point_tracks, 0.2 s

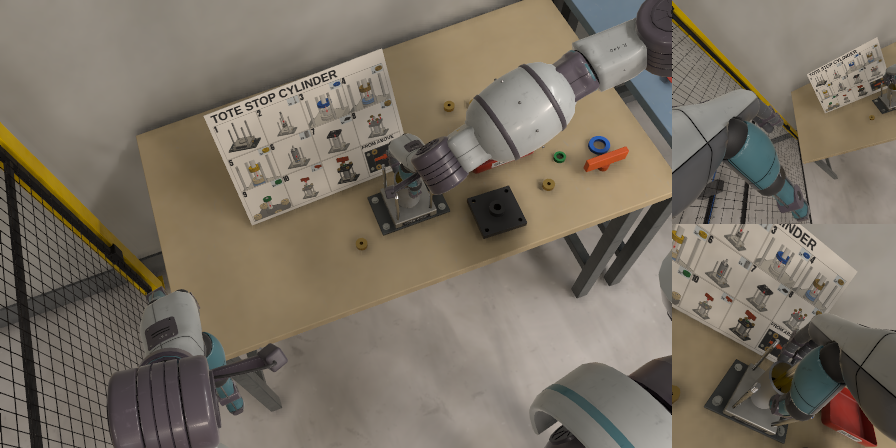R 158 -102 1411, 11 43 90, -32 -84 44, 50, tips 21 22 153, 33 93 155, 9 93 154. L -160 161 791, 12 45 89, 52 73 -44, 119, tips 21 14 152, 30 -130 154, 6 -130 154. Base. Camera 1350, -12 -45 -89
0: (405.4, 148.4, 1.304)
1: (411.9, 190.2, 1.396)
2: (400.3, 164.8, 1.427)
3: (0.021, 0.022, 0.153)
4: (0.033, 0.093, 0.155)
5: (0.009, 0.093, 0.154)
10: (173.1, 322.9, 0.685)
11: (231.6, 400.0, 0.761)
12: (183.6, 308.3, 0.822)
13: (0.021, 0.014, 0.152)
14: (0.030, -0.130, 0.154)
15: (0.006, -0.130, 0.154)
base: (0.000, 0.000, 0.000)

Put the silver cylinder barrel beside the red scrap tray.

0: (405.0, 141.1, 1.280)
1: (410.5, 181.2, 1.375)
2: (401.2, 161.0, 1.399)
3: (0.023, 0.043, 0.150)
4: (0.032, 0.081, 0.152)
5: (0.008, 0.084, 0.152)
10: (173.3, 323.4, 0.685)
11: (231.9, 400.5, 0.761)
12: (183.7, 308.7, 0.822)
